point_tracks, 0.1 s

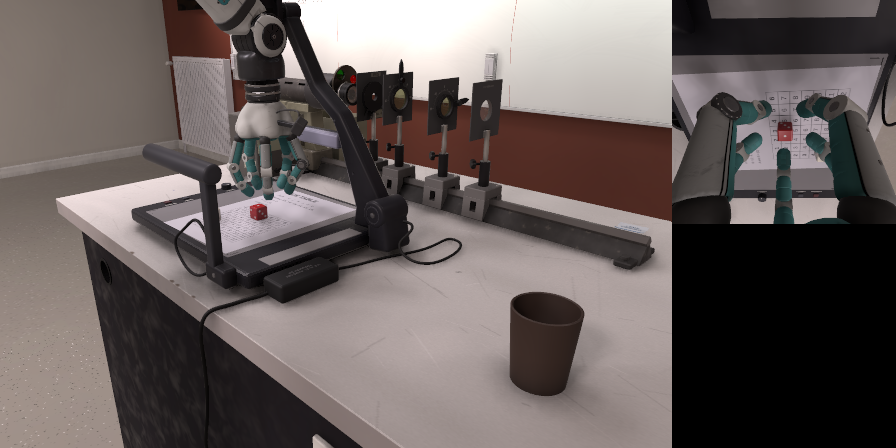R -119 -68 965, 2 94 35, -97 -6 22, 55, tips 0 -36 147, 34 -11 147, 21 28 147, -21 28 147, -34 -11 147. Camera 379, -2 -94 -35
0: (263.7, 117.0, 0.923)
1: (288.3, 185.7, 0.957)
2: (248.5, 183.8, 0.973)
3: (0.000, -0.036, 0.147)
4: (0.034, -0.011, 0.147)
5: (0.021, 0.028, 0.147)
6: (-0.021, 0.028, 0.147)
7: (-0.034, -0.011, 0.147)

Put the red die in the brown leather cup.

0: (263.7, 117.0, 0.923)
1: (288.3, 185.7, 0.957)
2: (248.4, 183.8, 0.973)
3: (0.000, -0.035, 0.146)
4: (0.033, -0.011, 0.147)
5: (0.020, 0.029, 0.147)
6: (-0.020, 0.029, 0.147)
7: (-0.033, -0.011, 0.147)
